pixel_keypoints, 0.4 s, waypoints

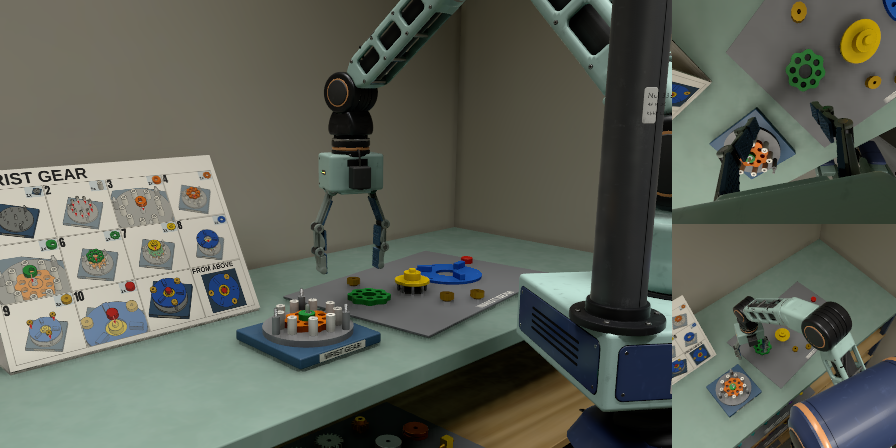R 25 62 1165, 0 98 19, 94 -7 34, 90. Base. Camera 386, 0 -98 -19

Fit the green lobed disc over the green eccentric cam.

R530458551501561550557552551 B500500500
